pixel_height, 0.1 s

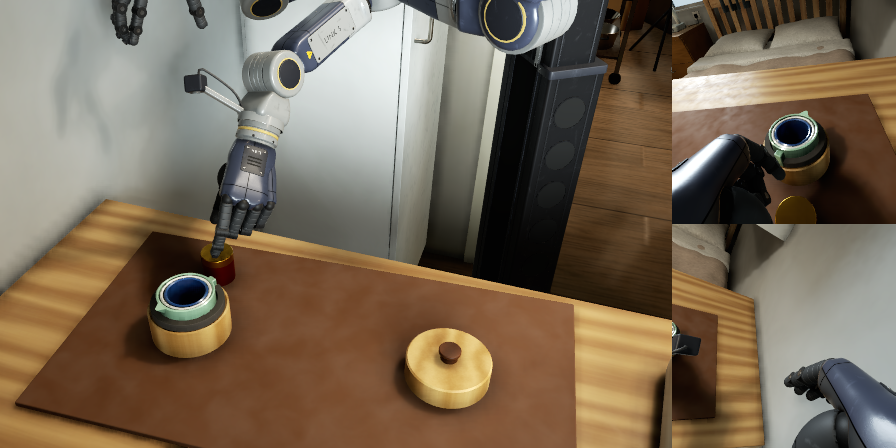R -248 366 986, 0 100 -7, -74 -5 -67, 96, tips 15 -12 123, 21 106 124, 4 106 125, -13 107 122, -28 104 102. L -168 585 776, -40 91 -6, -15 0 99, 41, tips 15 -8 125, 15 -86 125, 6 -44 75, -10 -40 66, -21 -39 60. Camera 676, 0 59 81, 100 0 0

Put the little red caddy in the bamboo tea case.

R166027310 L216234086500500500501t500501500i500500500m500500500l500500499
